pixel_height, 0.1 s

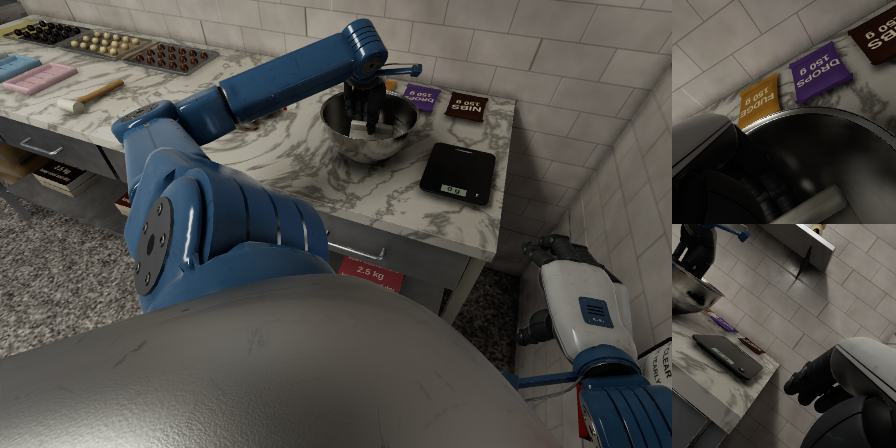R 342 534 321, 13 82 55, 18 -57 80, 136, tips 21 -15 175, 30 149 177, 6 149 178, -18 150 173, -40 147 146. L 98 520 847, 2 100 -1, -13 -1 -99, 14, tips 22 -51 176, 29 -86 178, 6 -87 177, -18 -87 172, -39 -85 155. Camera 592, 0 74 67, 100 0 0

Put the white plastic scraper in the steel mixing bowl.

R528291059t500500500i500500500m500500500r500500500l500500500 L370131051500500499486t501475491i499515495m500506497r501503499l500500500
